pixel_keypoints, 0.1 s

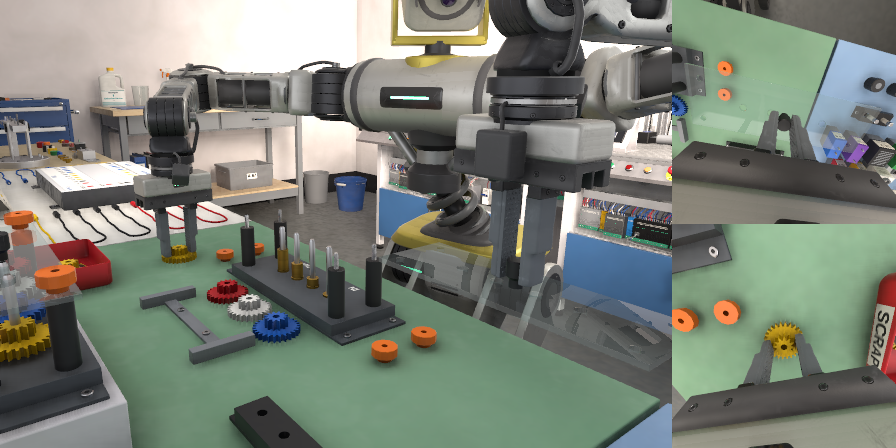R -259 37 889, 0 97 26, -79 16 -60, 32. L 150 34 448, 0 97 26, 58 21 -79, 17. Base. Camera 285, 0 -97 -26

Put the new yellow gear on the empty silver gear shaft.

R337424500349530489337533511 L692341499689564515669555485 B500500500
